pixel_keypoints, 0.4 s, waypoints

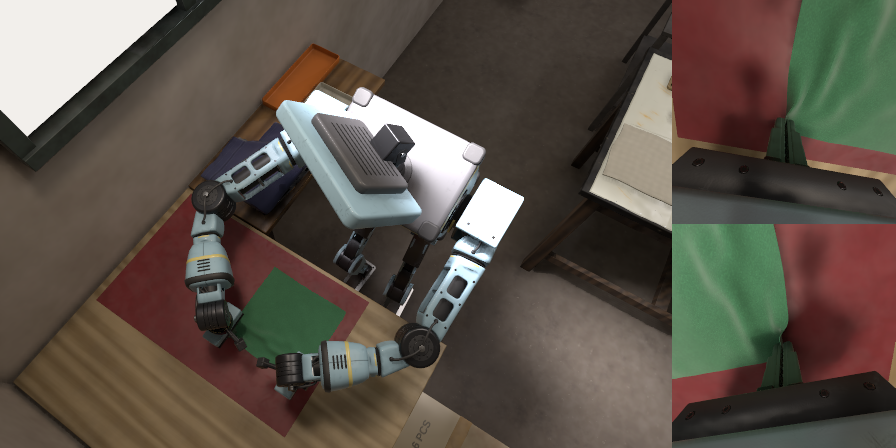R -303 315 1349, 2 42 91, -53 78 -35, 2. L -107 432 1291, 1 41 91, 53 -77 35, 2. Base. Camera 1364, 0 -44 -90

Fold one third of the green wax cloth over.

R385642493397654492393660494 L458718492463724491460730494 B500500500
